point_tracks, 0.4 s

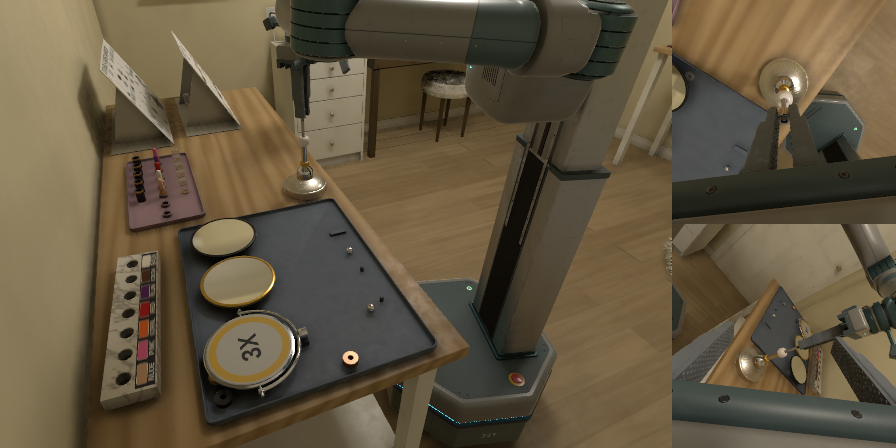R -11 -484 1203, 20 81 -55, -57 -36 -74, 128. L -84 -281 1059, 0 81 58, 44 -52 73, 14. Base. Camera 614, 0 -81 -58
0: (323.3, 28.9, 1.269)
1: (345.5, 68.8, 1.257)
2: (315.3, 34.4, 1.148)
10: (299.0, 60.6, 0.990)
11: (304.6, 108.2, 1.072)
12: (297.9, 112.7, 1.047)
base: (0.000, 0.000, 0.000)

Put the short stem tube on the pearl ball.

0: (323.2, 28.9, 1.269)
1: (345.4, 68.8, 1.257)
2: (315.2, 34.4, 1.149)
10: (299.8, 78.9, 1.014)
11: (303.8, 124.9, 1.092)
12: (299.9, 127.7, 1.077)
